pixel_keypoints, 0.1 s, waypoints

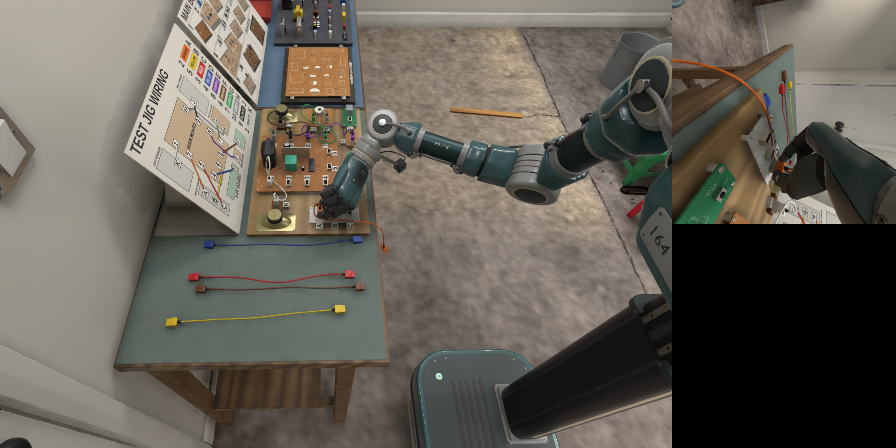R -32 -34 910, -76 41 51, 3 80 -60, 3, tips 15 34 124, 16 60 125, 7 45 62, -10 43 56, -22 42 51. Base. Camera 1550, 1 -57 -82

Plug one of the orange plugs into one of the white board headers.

R527440501485472499485480503t504515495i503484494m500499501r500500500l501499500 B500500500
